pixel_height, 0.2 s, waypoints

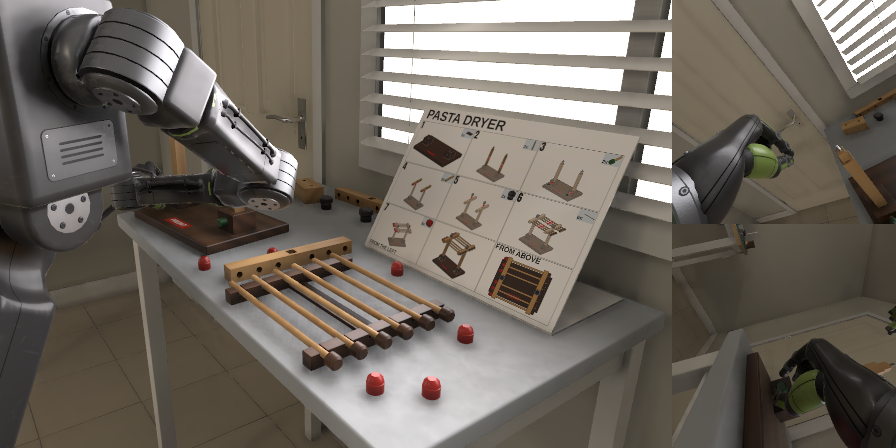R -404 354 1199, 27 62 74, -59 -51 63, 11, tips 16 28 124, 16 64 126, 7 43 74, -10 40 66, -21 39 59. L -427 64 1276, 30 91 29, -66 42 -63, 0, tips 16 -44 124, 21 -52 126, 6 -45 63, -10 -43 56, -22 -42 51. Base. Camera 401, 0 33 95, 100 0 0

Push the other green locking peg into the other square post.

R156198046500500500491t499505500i501492500m500500499r500501500l500500500 L142062337500500500500t501483493i498516492m500500500r500500500l501501500 B500500500
